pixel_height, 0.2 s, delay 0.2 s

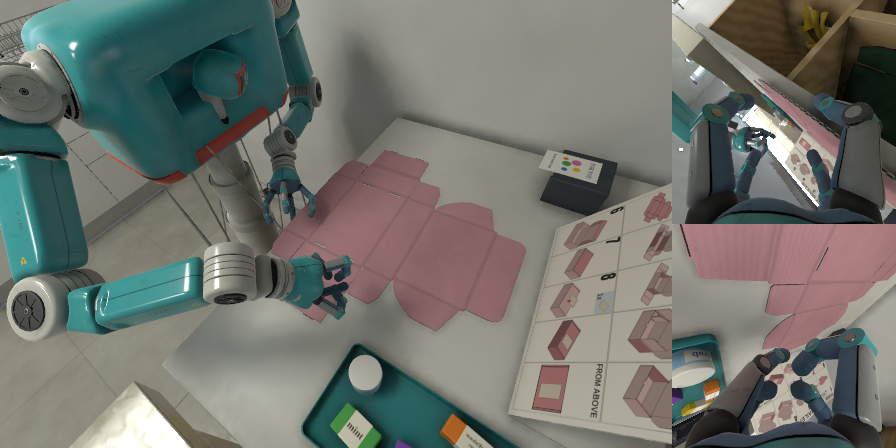R -43 506 282, 65 71 27, 66 -71 27, 5, tips 0 0 123, 19 0 91, 0 19 91, -19 0 91. L -176 572 519, 13 37 -92, -6 93 36, 85, tips 0 50 123, 49 0 123, 0 -49 123, -49 0 123. Base. Camera 605, -8 76 64, 99 11 0

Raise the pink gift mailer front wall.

R342285099500500500501t500500500i500500500m500500500r500500500 L289212043494499499499t500500500r500500500
